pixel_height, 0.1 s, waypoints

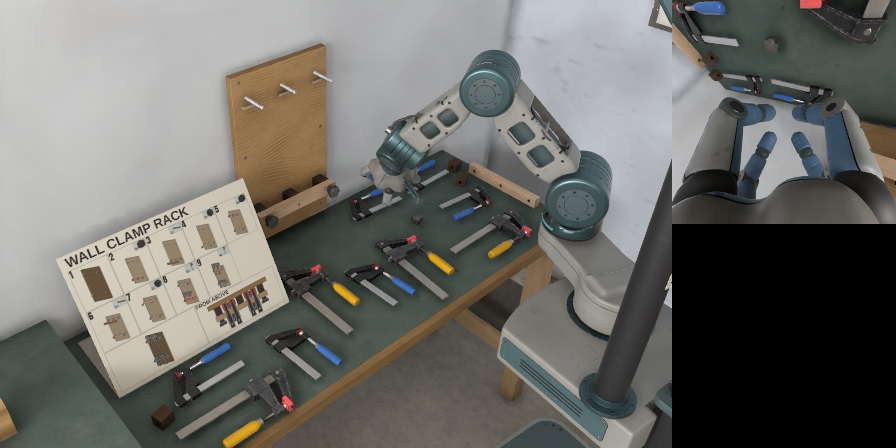R 134 970 1430, 1 74 67, -99 -10 13, 38, tips 0 -28 157, 28 0 157, 0 28 157, -28 0 158. Base. Camera 1119, 0 61 79, 100 0 0

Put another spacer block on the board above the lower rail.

R388180149500500500504i491500497m500504500r500500500 B500500500
